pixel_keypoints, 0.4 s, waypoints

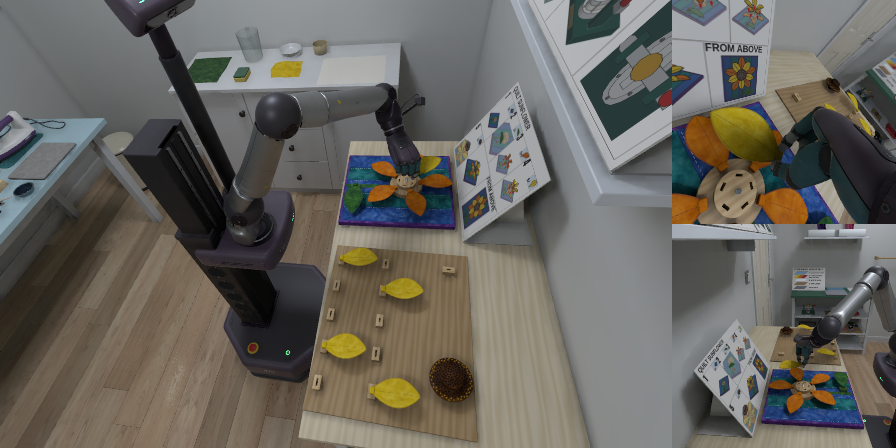R 224 -151 1053, 18 62 76, 38 67 -64, 4, tips 16 33 124, 17 58 125, 7 45 63, -10 43 56, -22 42 51. Base. Camera 883, -11 -62 -78

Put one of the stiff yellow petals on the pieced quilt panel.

R575366555574409548577413554t502514496i502487495m500500500r500500500l501499500 B500500500
